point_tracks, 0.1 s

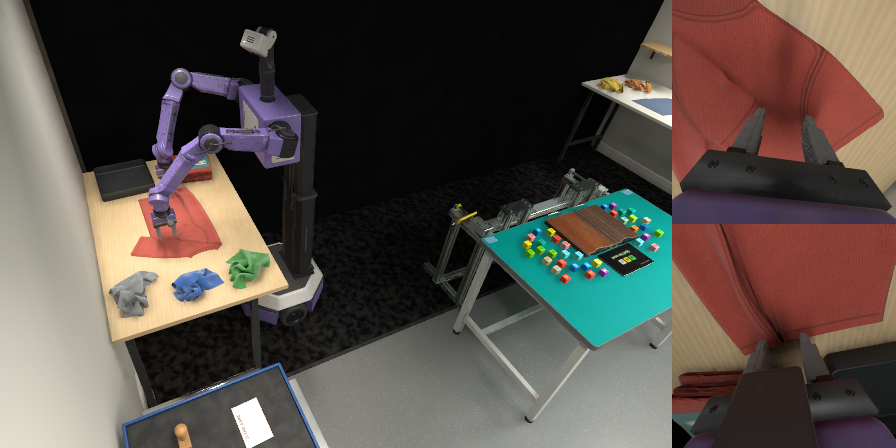R -821 -184 2218, -8 76 65, -89 24 -39, 44. L -738 48 1963, -8 75 65, -89 24 -39, 52. Base. Camera 2219, 8 -75 -65
0: (164.9, 165.3, 2.140)
1: (175.7, 184.3, 2.231)
2: (162.3, 187.1, 2.205)
10: (161.7, 212.8, 1.885)
11: (157.9, 236.0, 1.949)
12: (174.8, 231.8, 1.977)
base: (0.000, 0.000, 0.000)

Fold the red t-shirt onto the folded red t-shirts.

0: (170.0, 164.1, 2.148)
1: (179.8, 183.2, 2.237)
2: (168.1, 185.6, 2.215)
10: (161.8, 212.7, 1.885)
11: (157.9, 235.9, 1.949)
12: (174.8, 231.8, 1.977)
